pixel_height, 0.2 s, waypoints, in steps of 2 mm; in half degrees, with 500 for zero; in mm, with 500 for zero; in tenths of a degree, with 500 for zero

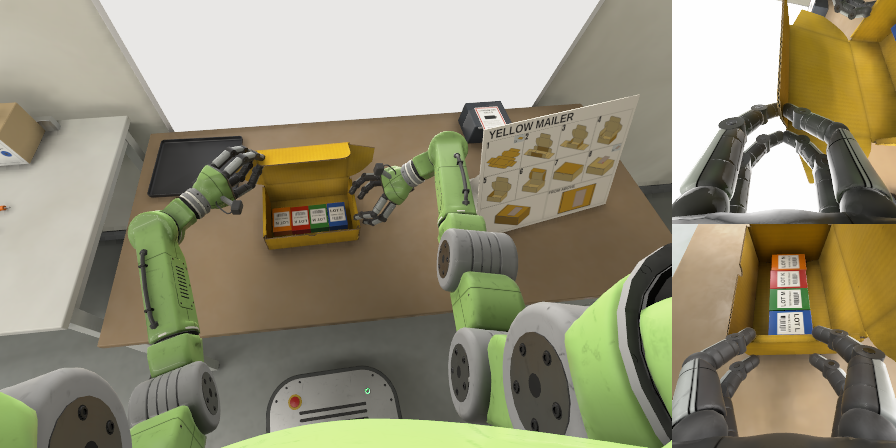R 64 718 471, -71 70 -9, -12 0 99, 62, tips 18 -39 146, 18 39 146, -18 38 147, -18 -39 147. L -182 561 493, 61 9 79, 3 99 -13, 0, tips 19 4 145, 18 -8 147, -18 -5 145, -18 4 146. Base. Camera 1533, 0 87 50, 100 0 0

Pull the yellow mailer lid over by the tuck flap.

R359208401499499498504t498500501i500504501m500501500r500500500 L254158481508500502500t499475484i501548459m500540467r500459466 B500500500
